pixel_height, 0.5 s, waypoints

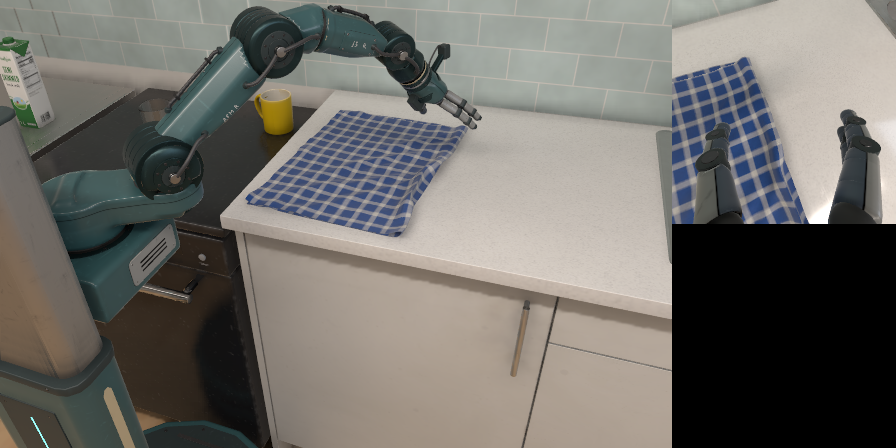R 198 517 1079, 53 76 38, 69 -13 -71, 106, tips 0 -63 122, 10 63 123, -10 63 123. Camera 699, -2 58 81, 100 4 0

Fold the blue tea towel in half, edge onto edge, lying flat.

R457176080485522520499t500500500i500500500m500499501
